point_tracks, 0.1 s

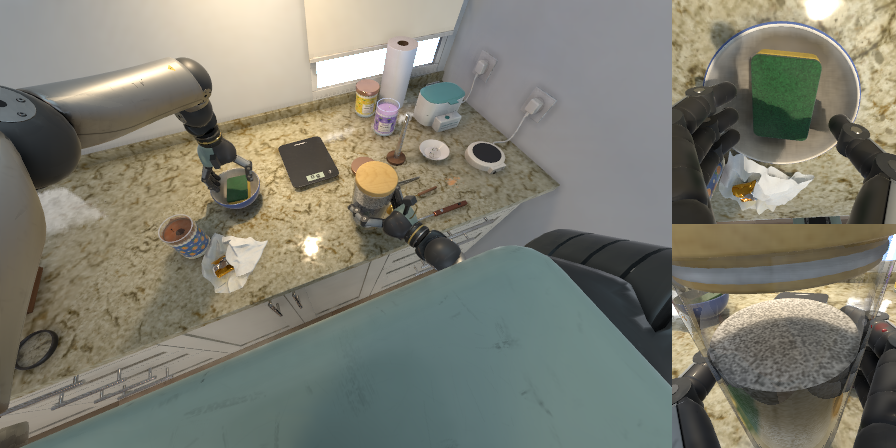R 86 -70 646, -66 -59 46, 75 -57 34, 89, tips 0 -53 145, 23 53 147, 0 54 147, -23 55 147. L -310 -133 717, 0 51 86, 98 -17 10, 78, tips 0 49 145, 23 -47 147, 0 -47 147, -23 -48 147. Camera 642, 0 -51 -86
0: (402.0, 223.7, 0.591)
1: (352.4, 208.3, 0.627)
2: (380.7, 186.7, 0.664)
3: (0.000, -0.053, 0.145)
4: (0.023, 0.053, 0.147)
5: (0.000, 0.054, 0.147)
6: (-0.023, 0.055, 0.147)
10: (214.5, 147.5, 0.613)
11: (248.5, 176.2, 0.722)
12: (214.9, 181.3, 0.711)
13: (0.000, 0.049, 0.145)
14: (0.023, -0.047, 0.147)
15: (0.000, -0.047, 0.147)
16: (-0.023, -0.048, 0.147)

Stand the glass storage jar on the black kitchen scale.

0: (394.9, 215.5, 0.595)
1: (348.1, 199.5, 0.635)
2: (372.7, 181.2, 0.667)
3: (0.000, -0.031, 0.144)
4: (0.023, 0.039, 0.147)
5: (0.000, 0.041, 0.147)
6: (-0.023, 0.042, 0.147)
10: (209.9, 139.8, 0.590)
11: (247.1, 170.5, 0.699)
12: (209.7, 176.0, 0.688)
13: (0.000, 0.054, 0.145)
14: (0.023, -0.052, 0.147)
15: (0.000, -0.052, 0.147)
16: (-0.023, -0.053, 0.147)
